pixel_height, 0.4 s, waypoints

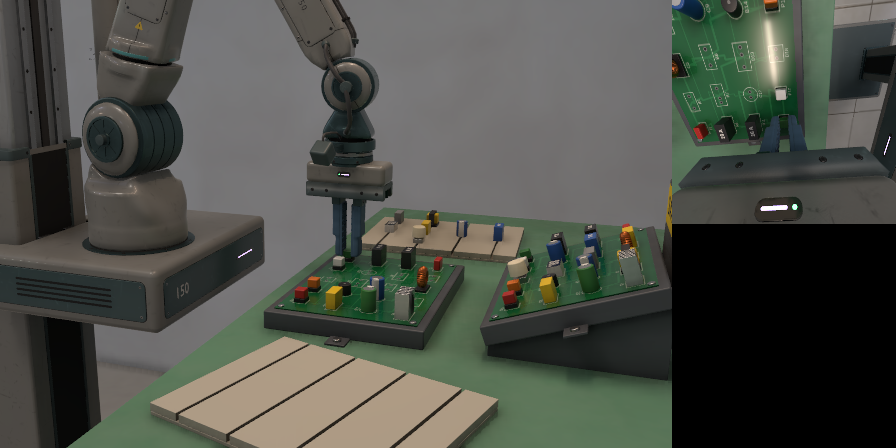R 19 282 1012, 0 100 0, -94 0 34, 12. Camera 327, 0 24 97, 100 -1 0

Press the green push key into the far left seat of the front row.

R348245045501499500515
